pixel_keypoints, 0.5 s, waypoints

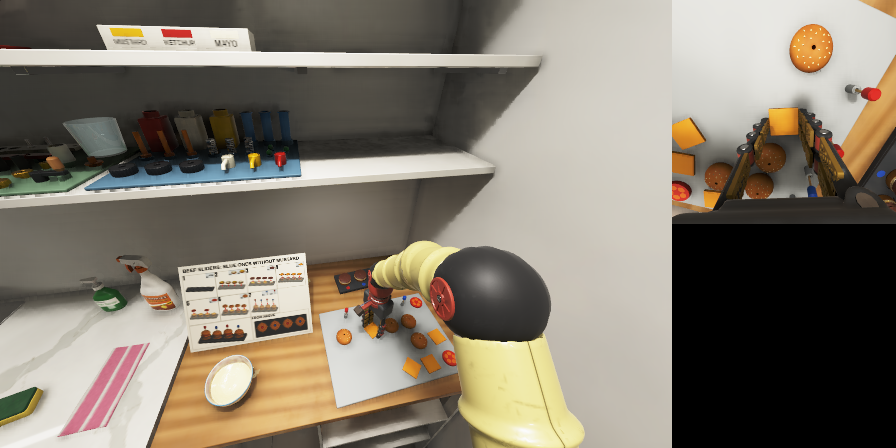R 138 378 821, 0 82 57, -58 -47 67, 46. Base. Camera 807, 0 -82 -57

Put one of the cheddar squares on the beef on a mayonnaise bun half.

R544597483546638489534621480 B500500500
